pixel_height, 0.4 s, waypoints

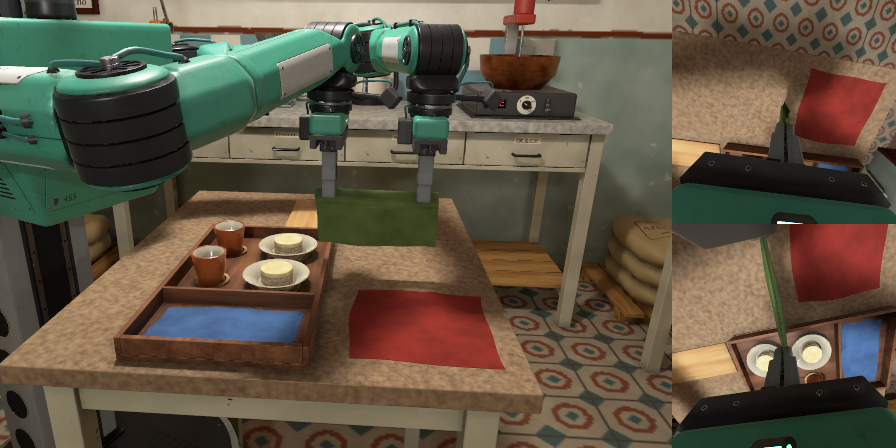R -8 223 787, -1 100 0, -10 0 -99, 2. L 137 224 772, -1 100 0, -10 0 -100, 2. Base. Camera 373, 0 34 94, 100 -1 0

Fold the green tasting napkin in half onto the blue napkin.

R297198151500499500499 L397205147500499500498 B500500500
